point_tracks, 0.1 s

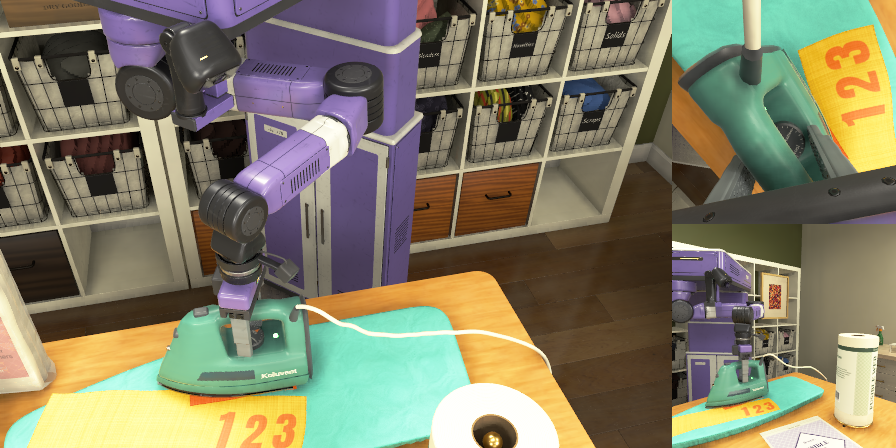R -144 183 1094, 0 77 64, -15 63 -76, 56. Camera 958, 0 -77 -63
0: (242.0, 281.4, 1.017)
1: (254.2, 316.2, 1.122)
2: (243.0, 350.5, 1.065)

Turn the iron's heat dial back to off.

0: (242.0, 281.4, 1.017)
1: (254.1, 316.2, 1.123)
2: (243.1, 350.5, 1.065)
